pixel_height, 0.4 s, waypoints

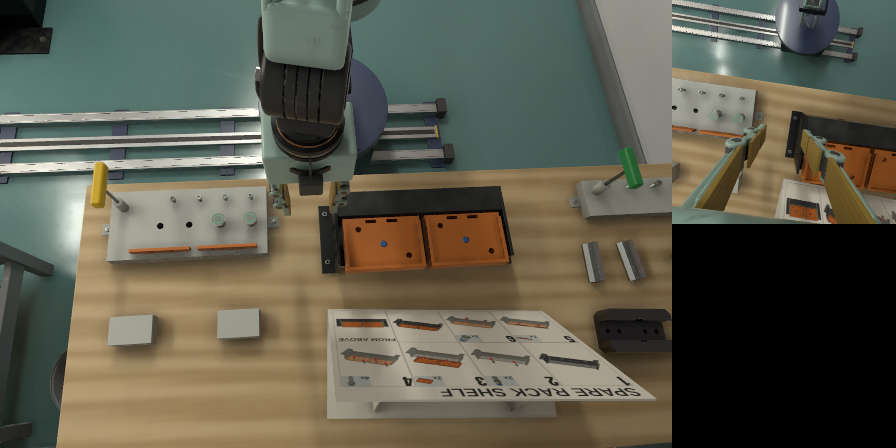R -2 738 293, 1 100 -1, 100 -1 8, 69. Base. Camera 871, 6 94 32, 100 -6 0

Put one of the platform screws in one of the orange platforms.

R255179128502501502459 B500500500
